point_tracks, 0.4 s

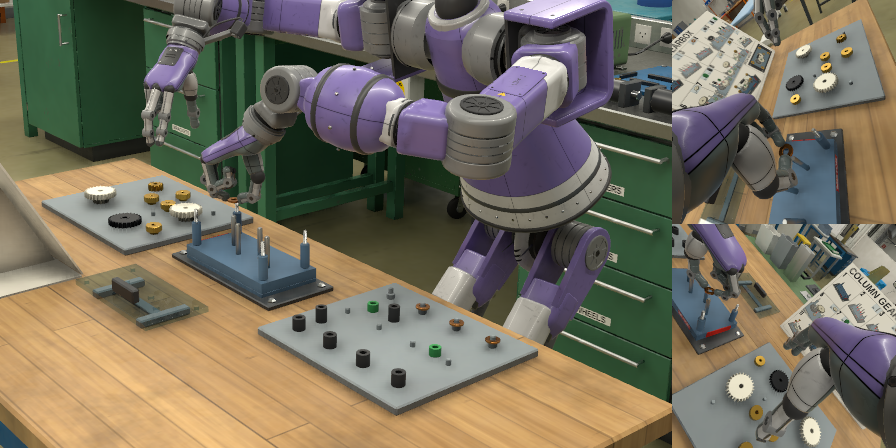R -269 -157 1874, -2 94 34, -43 30 -85, 96, tips 15 -12 123, 24 106 124, 6 106 125, -10 41 66. L -159 -30 1719, -2 94 34, 93 14 -33, 6, tips 18 -32 107, 18 -61 108, 6 -45 63, -10 -42 56. Base. Camera 662, 1 -94 -34
0: (172.0, 58.1, 1.832)
1: (193.0, 121.2, 1.923)
2: (154.6, 137.3, 1.824)
3: (0.015, -0.012, 0.123)
4: (0.024, 0.106, 0.124)
5: (0.006, 0.106, 0.125)
6: (-0.010, 0.041, 0.066)
10: (229.8, 128.0, 1.677)
11: (238.9, 204.8, 1.714)
12: (223.5, 202.6, 1.723)
13: (0.018, -0.032, 0.107)
14: (0.018, -0.061, 0.108)
15: (0.006, -0.045, 0.063)
16: (-0.010, -0.042, 0.056)
base: (0.000, 0.000, 0.000)

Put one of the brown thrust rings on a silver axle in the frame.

3: (0.016, -0.012, 0.123)
10: (230.3, 137.1, 1.679)
11: (237.5, 213.3, 1.717)
12: (225.8, 211.6, 1.724)
13: (0.018, -0.035, 0.104)
14: (0.018, -0.056, 0.106)
16: (-0.010, -0.042, 0.057)
